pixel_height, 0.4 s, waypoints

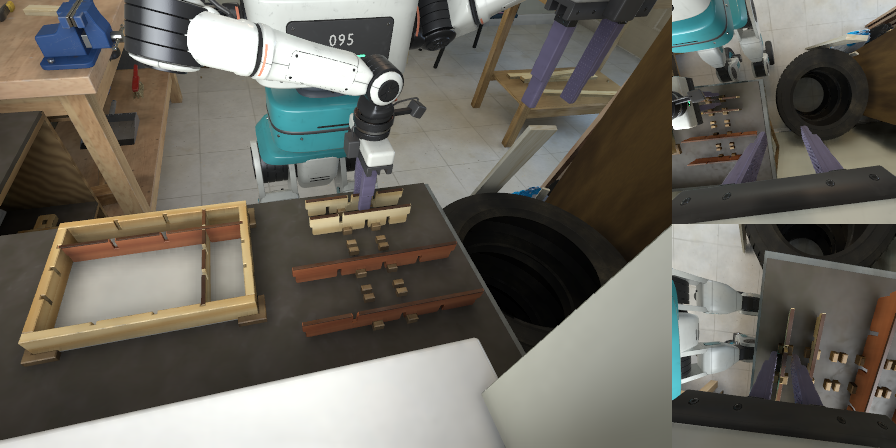R 81 533 543, 0 100 0, 23 0 -97, 25. L 352 277 528, 0 100 -1, 96 0 26, 63. Base. Camera 576, 4 75 66, 100 -5 0

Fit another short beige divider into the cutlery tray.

R361197043500500500475 L550094298 B500500500
